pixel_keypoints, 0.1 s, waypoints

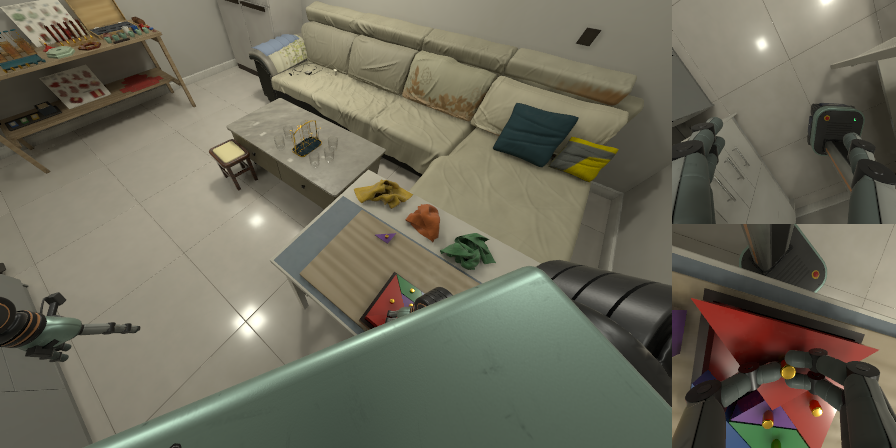R 203 327 708, -12 58 80, -93 -36 12, 2, tips 0 -10 129, 12 9 131, -12 8 131. L -574 281 540, 0 56 83, 94 -28 19, 126, tips 0 75 145, 12 -74 147, -12 -74 147. Base. Head -20 56. Camera 1635, 0 -56 -83

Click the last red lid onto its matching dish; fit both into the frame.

R576641516563654515559652514t500506496i500493496m500494496 L210660499 B500501500 E502500
